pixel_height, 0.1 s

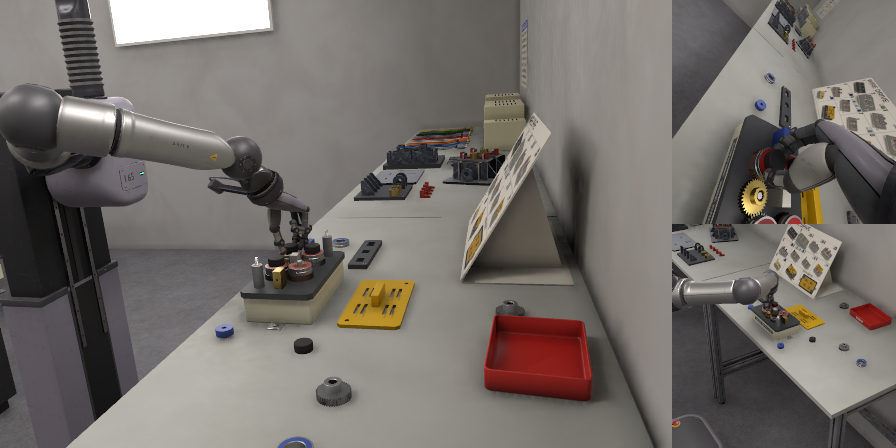R -106 291 976, 0 100 0, 69 0 72, 21, tips 12 22 104, 20 56 106, 5 55 105, -8 34 52. Base. Camera 380, -2 25 97, 100 8 0

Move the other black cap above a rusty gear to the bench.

R289243091500500500485t502514496i499492497m500493498r500500498 B500500500
